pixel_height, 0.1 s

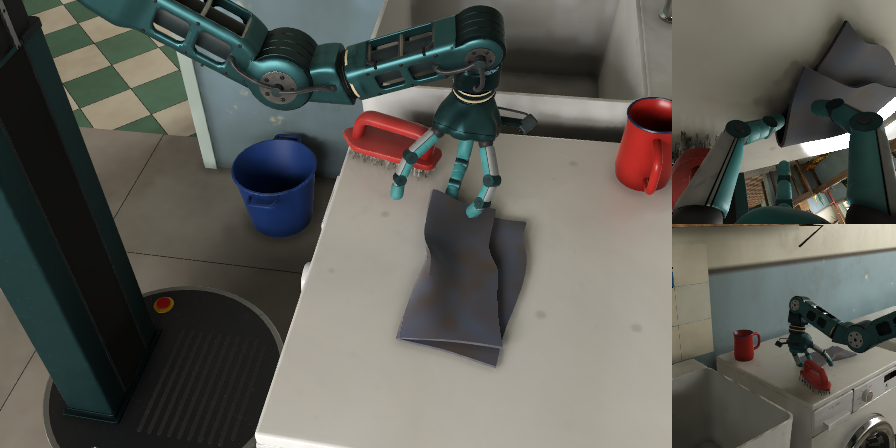R 110 783 837, -24 88 -41, -30 -46 -83, 71, tips 0 -8 152, 39 22 152, -68 39 152. Camera 807, -5 70 71, 100 7 0

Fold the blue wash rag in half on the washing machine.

R448200025499497500501t500500500i500500500m501500500
